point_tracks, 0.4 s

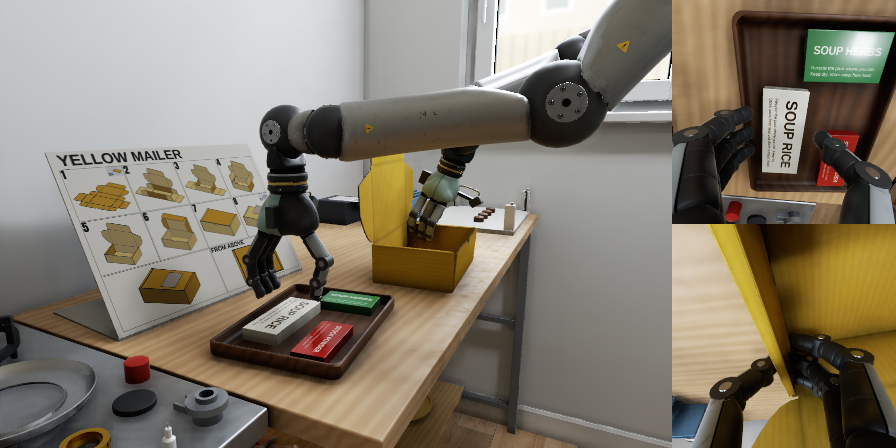R 209 16 1109, -30 88 37, -53 17 -83, 3, tips 0 -10 145, 23 18 143, 0 11 149, -23 18 143. L -69 96 725, 1 98 19, 91 7 -41, 66, tips 0 42 145, 23 -42 147, 0 -41 147, -23 -41 146. Base. Camera 1138, -1 -98 -20
0: (443.2, 183.1, 1.065)
1: (425.6, 228.8, 1.119)
2: (421.8, 230.5, 1.100)
3: (0.000, -0.010, 0.145)
4: (0.023, 0.018, 0.143)
5: (0.000, 0.011, 0.149)
6: (-0.023, 0.018, 0.143)
10: (287.6, 208.4, 0.702)
11: (314.9, 289.1, 0.707)
12: (266.2, 282.1, 0.743)
13: (0.000, 0.042, 0.145)
14: (0.023, -0.042, 0.147)
15: (0.000, -0.041, 0.147)
16: (-0.023, -0.041, 0.146)
base: (0.000, 0.000, 0.000)

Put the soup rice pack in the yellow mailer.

0: (442.7, 183.0, 1.063)
1: (425.8, 228.8, 1.117)
2: (421.9, 230.2, 1.102)
3: (0.000, 0.015, 0.131)
5: (0.000, -0.024, 0.130)
10: (289.9, 225.4, 0.706)
11: (317.0, 305.5, 0.712)
12: (268.2, 297.6, 0.747)
13: (0.000, 0.044, 0.145)
14: (0.023, -0.041, 0.147)
16: (-0.023, -0.042, 0.146)
